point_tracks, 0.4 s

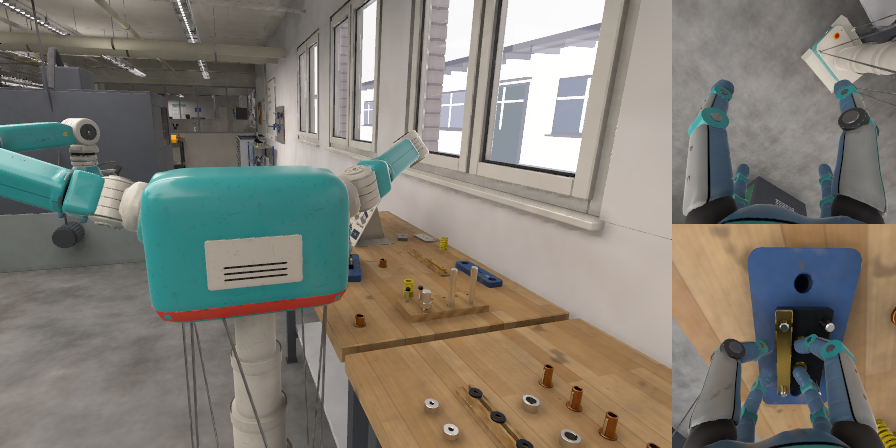R 13 114 1399, 0 96 27, 70 19 -68, 35, tips 0 -24 123, 24 0 123, 0 24 123, -24 0 123. L -662 -31 1055, -1 97 26, 96 -6 27, 126, tips 0 73 123, 73 0 123, 0 -73 123, -73 0 123. Base. Camera 529, 1 -97 -26
0: (338.8, 222.7, 1.367)
1: (333.3, 252.8, 1.418)
2: (344.1, 256.6, 1.380)
3: (0.000, -0.024, 0.123)
4: (0.024, 0.000, 0.123)
5: (0.000, 0.024, 0.123)
6: (-0.024, 0.000, 0.123)
10: (84.6, 167.2, 1.024)
11: (121.3, 210.0, 1.074)
12: (60.5, 212.9, 1.035)
13: (0.000, 0.073, 0.123)
14: (0.073, 0.000, 0.123)
15: (0.000, -0.073, 0.123)
16: (-0.073, 0.000, 0.123)
base: (0.000, 0.000, 0.000)

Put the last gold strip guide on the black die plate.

0: (341.8, 211.7, 1.356)
1: (335.0, 242.2, 1.410)
2: (348.3, 246.3, 1.366)
3: (0.000, -0.030, 0.123)
4: (0.030, 0.000, 0.123)
5: (0.000, 0.030, 0.123)
6: (-0.030, 0.000, 0.123)
10: (84.6, 167.1, 1.024)
11: (121.3, 210.0, 1.074)
12: (60.5, 212.9, 1.035)
base: (0.000, 0.000, -0.001)
